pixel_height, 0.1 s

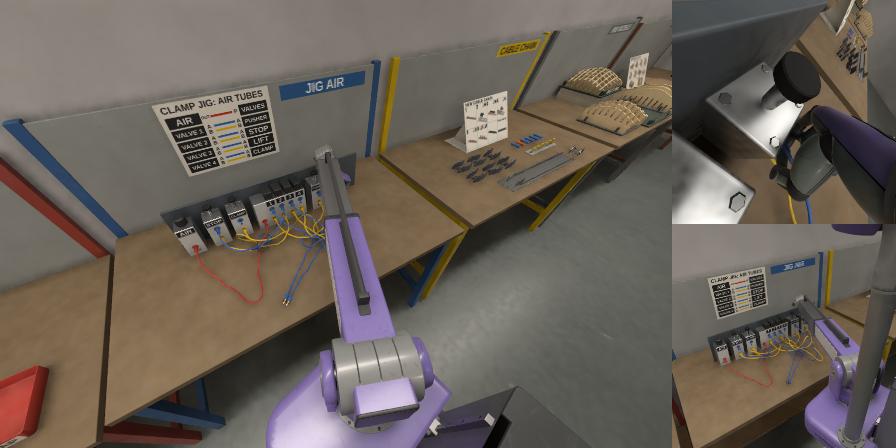R 13 749 908, -13 97 -19, 83 21 51, 0, tips 19 36 104, 19 58 104, 7 32 70, -8 29 64, -17 31 56. Base. Camera 838, 0 73 68, 100 0 0

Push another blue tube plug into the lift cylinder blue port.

R337190090t501517489i504484488m500500500r500500498l501500501
